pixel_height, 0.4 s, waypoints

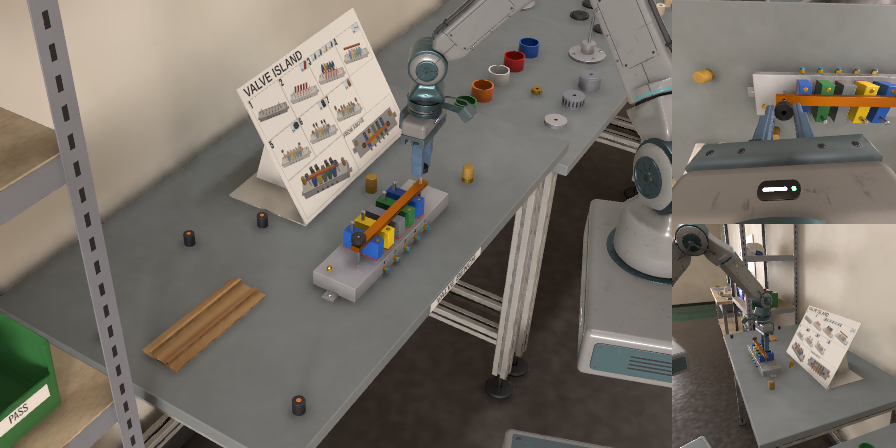R 166 1023 1498, 0 100 0, -46 0 -89, 26. Base. Camera 1148, 0 62 79, 100 0 0

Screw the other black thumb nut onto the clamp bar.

R420165121500500500474 B500500500
